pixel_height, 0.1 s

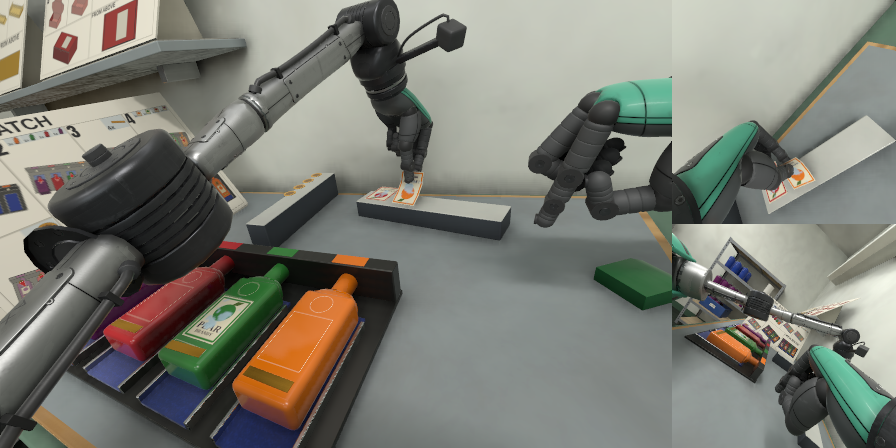R 155 138 237, -52 82 24, -74 -58 35, 0, tips 21 44 80, 18 48 125, 6 44 75, -10 40 67, -22 39 60. L 93 174 496, -15 97 -18, -61 -23 -76, 0, tips 15 -41 124, 17 -53 125, 6 -44 66, -10 -41 59, -22 -40 54. Base. Head 29 7. Camera 253, -8 44 90, 98 18 0

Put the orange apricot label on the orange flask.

R550213115t500501500i500500500m500499500r500500501l500500500 L409169087500500500501t501494498i501505498m500500500r500500500l500500500 B500500500
